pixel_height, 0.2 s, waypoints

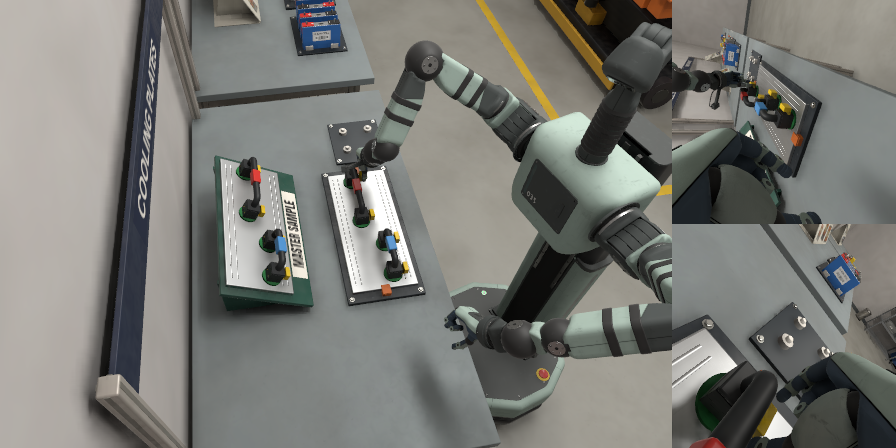R 83 1133 1052, 1 100 -1, -16 1 99, 24, tips 12 14 105, 12 64 105, 5 37 62, -8 34 55. L 261 1047 484, -45 89 -8, 18 1 -98, 24, tips 13 -14 104, 13 -64 105, 6 -37 62, -9 -34 55. Base. Camera 1199, 0 80 60, 100 0 0

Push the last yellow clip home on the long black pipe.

R363164086500500500500t500500500i500500500m500500500 L451334153t500500500i500500500m500500500r500500500 B500500500
